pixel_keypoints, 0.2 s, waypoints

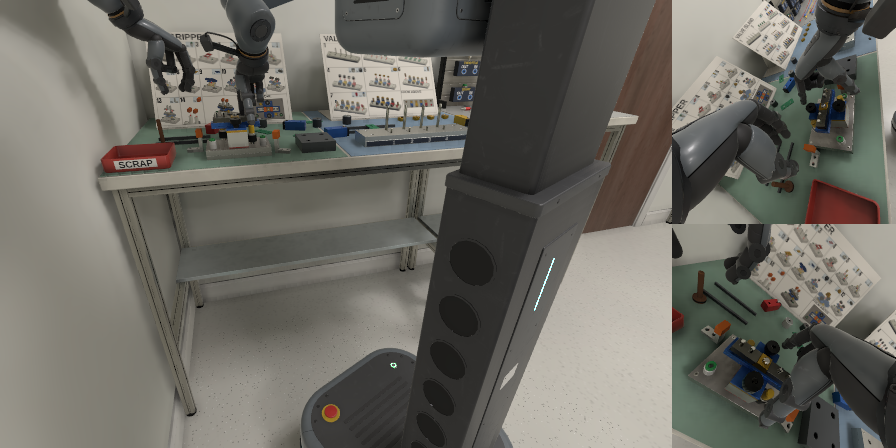R -210 -264 821, -2 88 47, -30 -46 84, 70, tips 16 -12 122, 29 104 124, 6 44 76, -13 40 66. L -362 -310 765, -1 88 48, -52 41 -75, 36, tips 17 -21 124, 26 -73 125, 6 -73 124, -13 -40 66. Base. Camera 1104, 1 -88 -48

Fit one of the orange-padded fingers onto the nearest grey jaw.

R407252500414340504412331497t500504502i499495501m500500498r500500500 L326201500327295497350291503t500501500i500500500m500500500r500500500 B500500500
